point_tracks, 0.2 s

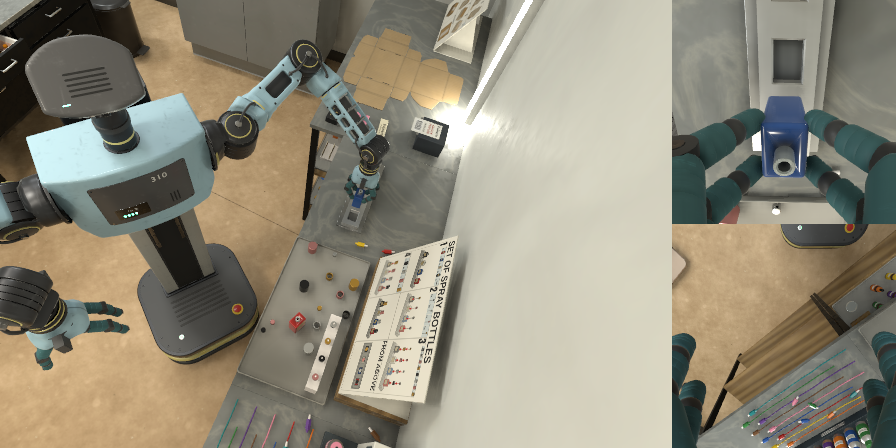R -467 209 741, -13 49 86, 85 -40 35, 112, tips 19 -66 131, 19 66 131, -19 66 131, -19 -66 131. L 79 -100 1329, -14 50 85, 94 33 -5, 24, tips 19 20 130, 19 -20 131, -19 -20 131, -19 20 131. Base. Camera 1198, 13 -50 -86
0: (50.6, 317.3, 0.638)
1: (42.5, 354.6, 0.718)
2: (118.9, 319.1, 0.764)
3: (0.019, -0.066, 0.131)
4: (0.019, 0.066, 0.131)
5: (-0.019, 0.066, 0.131)
6: (-0.019, -0.066, 0.131)
10: (366.2, 170.6, 1.227)
11: (365.1, 195.1, 1.328)
12: (352.6, 190.7, 1.330)
13: (0.019, 0.020, 0.130)
14: (0.019, -0.020, 0.131)
15: (-0.019, -0.020, 0.131)
16: (-0.019, 0.020, 0.131)
base: (0.000, 0.000, 0.000)

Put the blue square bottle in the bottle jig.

0: (50.6, 317.3, 0.638)
1: (42.5, 354.7, 0.718)
2: (119.0, 319.2, 0.764)
10: (368.6, 167.9, 1.254)
11: (365.5, 191.2, 1.356)
12: (357.3, 188.3, 1.357)
13: (0.019, 0.005, 0.125)
14: (0.019, 0.005, 0.120)
15: (-0.019, 0.004, 0.121)
16: (-0.019, -0.004, 0.121)
